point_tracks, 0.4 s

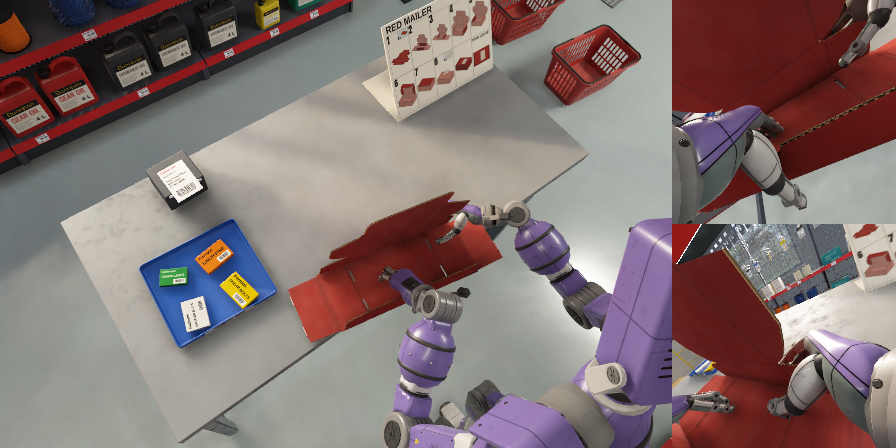R 262 18 1318, -75 64 14, -58 -75 32, 51, tips 15 13 124, 21 81 125, 4 78 125, -13 76 121. L 176 181 1278, -6 44 90, 54 77 -34, 96, tips 15 8 123, 21 -106 124, 4 -107 125, -13 -107 122. Base. Camera 1235, 6 -43 -90
0: (465.9, 200.8, 1.300)
1: (439.7, 239.4, 1.306)
2: (422.9, 219.8, 1.329)
3: (0.015, 0.013, 0.124)
4: (0.021, 0.081, 0.125)
5: (0.004, 0.078, 0.125)
6: (-0.013, 0.076, 0.121)
10: (410.9, 275.8, 1.170)
11: (414.8, 309.5, 1.258)
12: (388.9, 273.7, 1.298)
13: (0.015, 0.008, 0.123)
14: (0.021, -0.106, 0.124)
15: (0.004, -0.107, 0.125)
16: (-0.013, -0.107, 0.122)
base: (0.000, 0.000, 0.000)

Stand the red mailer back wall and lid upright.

0: (464.8, 200.0, 1.294)
1: (433.8, 235.0, 1.294)
2: (419.4, 213.7, 1.320)
3: (0.016, 0.013, 0.124)
4: (0.021, 0.080, 0.125)
5: (0.004, 0.079, 0.125)
6: (-0.013, 0.080, 0.122)
10: (409.0, 275.8, 1.182)
11: (414.5, 310.7, 1.265)
12: (388.8, 275.6, 1.310)
13: (0.015, 0.007, 0.124)
15: (0.006, -0.102, 0.127)
16: (-0.012, -0.107, 0.122)
